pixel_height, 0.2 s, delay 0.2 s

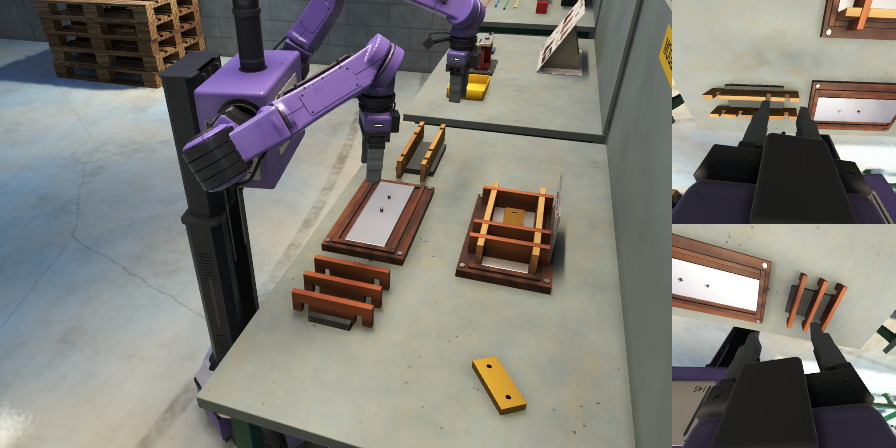R 54 495 969, -7 100 0, 7 0 -100, 72. L 309 509 1398, 0 100 0, -49 0 -87, 40. Base. Camera 765, -2 55 84, 100 3 0

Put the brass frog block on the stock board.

R403213215495443514500 L447108198500569500499 B500500500
